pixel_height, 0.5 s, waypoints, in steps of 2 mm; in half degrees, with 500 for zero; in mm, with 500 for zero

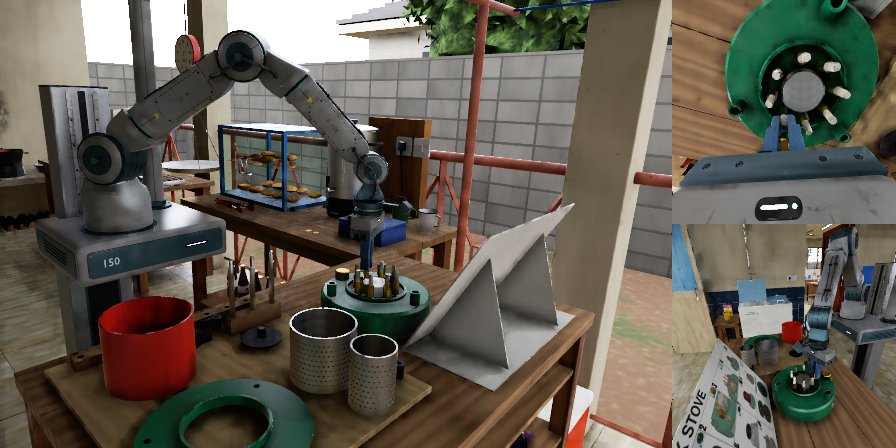R 80 370 1039, 0 100 0, -37 0 -93, 9. Camera 1279, 1 26 97, 100 -2 0

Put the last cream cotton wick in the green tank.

R365264453500500500512
